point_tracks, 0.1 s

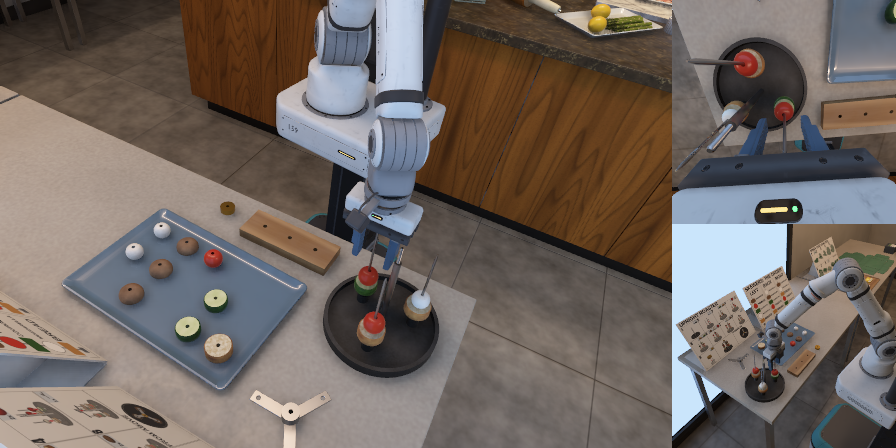R 62 51 778, -10 71 70, -87 -40 28, 47. Base. Camera 708, 10 -71 -70
0: (384.2, 200.3, 0.694)
1: (390.0, 261.8, 0.769)
2: (354.2, 245.2, 0.788)
base: (0.000, 0.000, 0.000)

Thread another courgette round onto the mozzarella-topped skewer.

0: (385.2, 195.5, 0.689)
1: (390.9, 257.9, 0.763)
2: (354.8, 241.3, 0.782)
